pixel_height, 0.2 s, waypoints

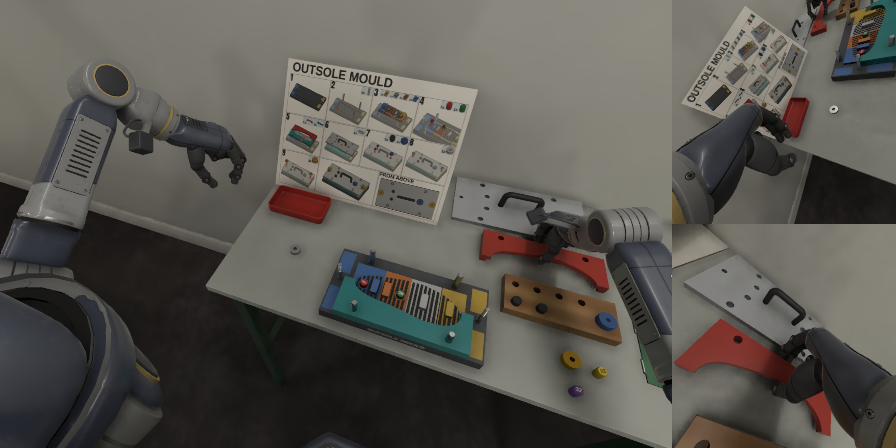R 445 588 415, 0 100 0, 34 0 94, 35, tips 15 21 125, 23 71 125, 6 71 126, -10 40 66, -22 39 60. L -222 444 484, 0 100 0, -91 0 -42, 24, tips 15 -27 125, 23 -66 125, 7 -66 125, -10 -40 66, -21 -39 59. Base. Camera 607, 0 77 64, 100 0 0

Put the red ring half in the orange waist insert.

R541249020500500500483t500506499i500498500m500496500r500500500l500500500 L222178163500500500501t500501500m500500500r500500500l500500499 B500500500
